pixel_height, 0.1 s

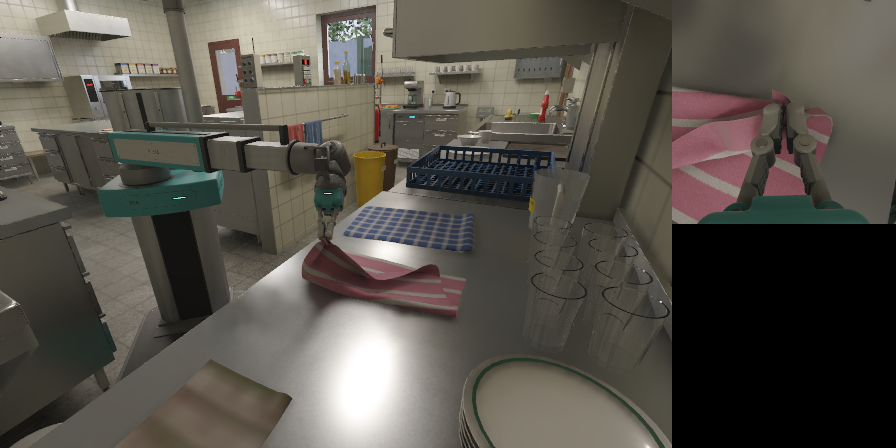R -30 268 576, -10 55 -83, -99 1 13, 2. Camera 376, -1 40 92, 100 3 0

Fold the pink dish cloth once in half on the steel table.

R333223112497489504498
